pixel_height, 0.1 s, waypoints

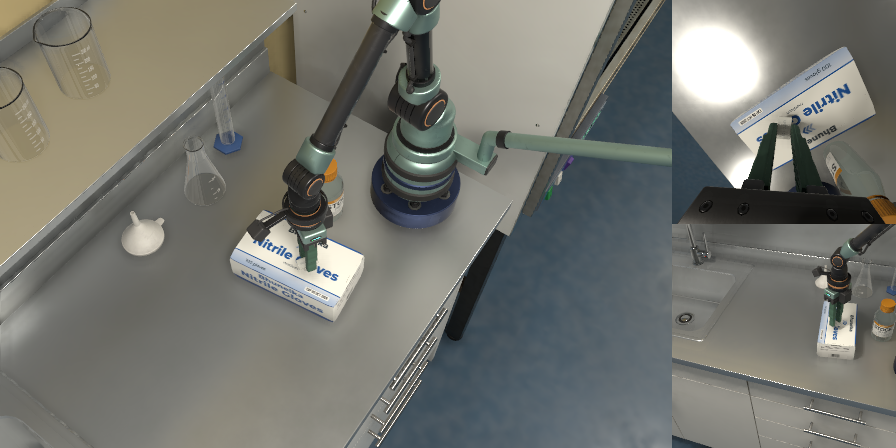R -36 1003 572, 0 100 0, -40 0 92, 19. Camera 1100, 1 84 54, 100 -1 0

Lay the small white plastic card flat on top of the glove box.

R305256087500503500490
